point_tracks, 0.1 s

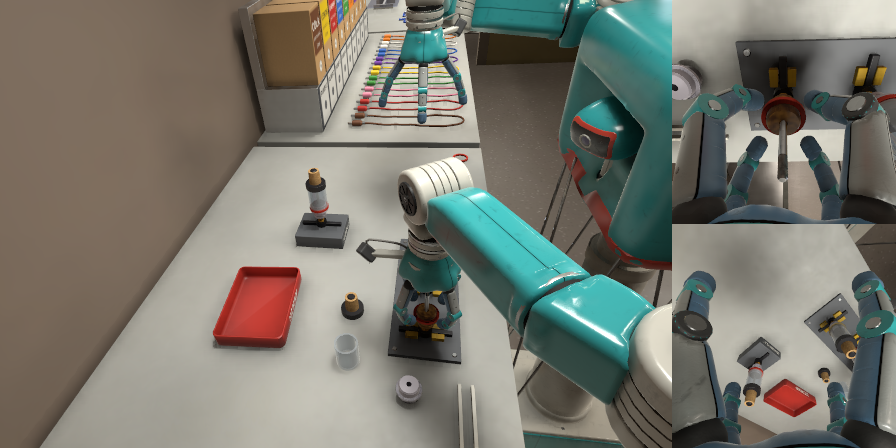R 159 -230 749, 10 77 63, -16 63 -76, 126, tips 0 -73 123, 72 0 123, 0 72 123, -72 0 123. L 138 126 610, 10 77 63, -53 -49 69, 48, tips 0 31 123, 31 0 123, 0 -31 123, -31 0 123. Base. Camera 564, -10 -77 -63
0: (423.2, 29.6, 0.674)
1: (421.1, 84.3, 0.804)
2: (421.0, 116.2, 0.693)
3: (0.000, -0.073, 0.123)
4: (0.072, 0.000, 0.123)
5: (0.000, 0.072, 0.123)
6: (-0.072, 0.000, 0.123)
10: (429.8, 248.3, 0.535)
11: (411.2, 293.0, 0.634)
12: (442.4, 321.4, 0.587)
13: (0.000, 0.031, 0.123)
14: (0.031, 0.000, 0.123)
15: (0.000, -0.031, 0.123)
16: (-0.031, 0.000, 0.123)
base: (0.000, 0.000, 0.000)

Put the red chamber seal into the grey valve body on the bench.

10: (429.7, 249.5, 0.537)
11: (411.2, 293.8, 0.635)
12: (442.4, 322.4, 0.588)
14: (0.030, 0.000, 0.123)
15: (0.000, -0.030, 0.123)
16: (-0.030, 0.000, 0.123)
